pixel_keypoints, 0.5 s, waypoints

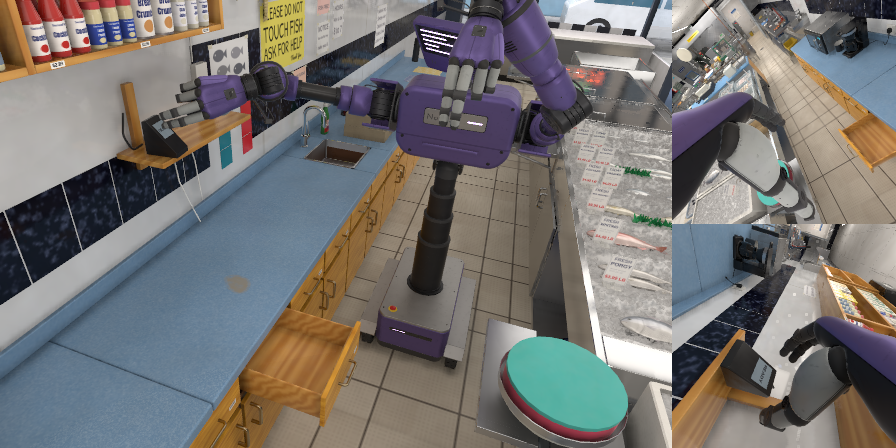R -541 -375 1565, -93 14 35, -27 40 -87, 125, tips 26 6 218, 42 158 219, 11 158 219, -17 71 116, -37 68 104. L 334 -324 1271, -5 85 53, 35 -48 81, 168, tips 26 19 216, 41 -182 218, 11 -183 219, -17 -70 116, -37 -68 104. Camera 1893, 5 -85 -53

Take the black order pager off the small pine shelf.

R366380544343370529323388524t500500500i500501500m500500500r500500500l500500500 L625262500t500500500i500500500m499500500r500500500l500500500
